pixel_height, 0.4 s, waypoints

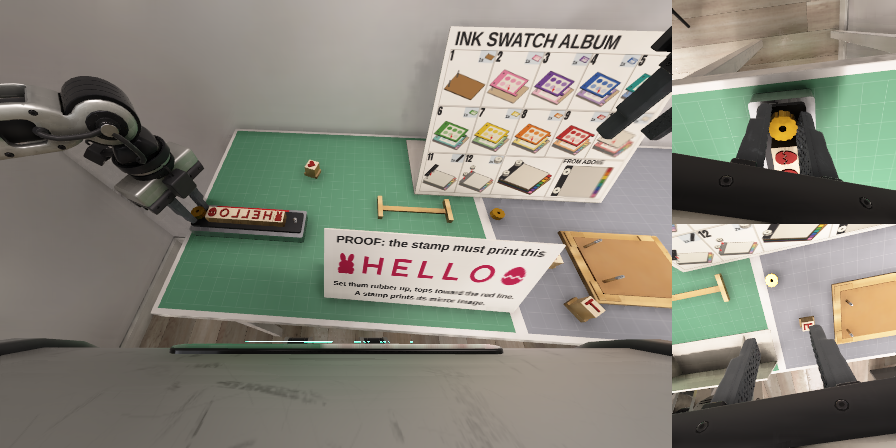R 373 176 246, 0 100 0, 100 0 -3, 47. L -282 371 255, 0 100 0, 40 0 92, 25. Base. Head 0 59. Camera 417, 0 86 52, 100 0 0

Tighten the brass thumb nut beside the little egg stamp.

R636126241 L195209046500535500496 B500500500
